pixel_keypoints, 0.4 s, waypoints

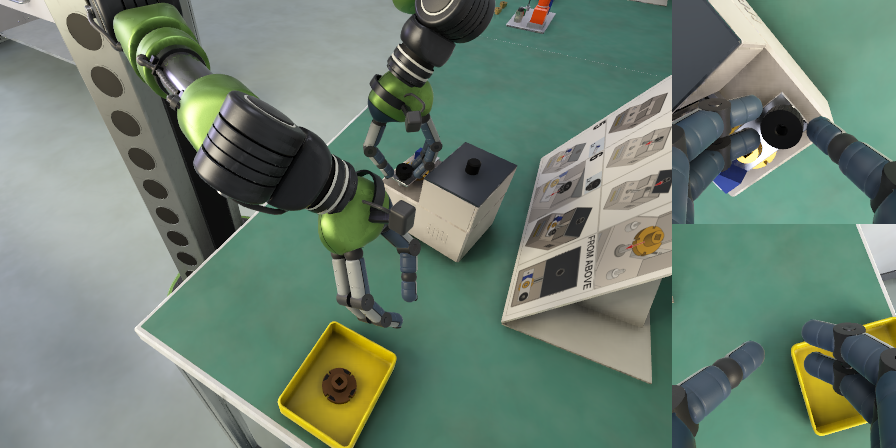R 68 88 449, 43 85 31, -68 52 -51, 24, tips 0 -21 145, 12 20 146, -12 20 146. L 107 -91 634, 15 75 64, -99 12 9, 29, tips 0 23 146, 12 -22 147, -12 -22 146. Base. Camera 522, 0 -67 -74

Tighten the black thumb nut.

R515478500t500500500m500499500 L564306498560426474572404521t500501499i500500500m500501500 B500500500
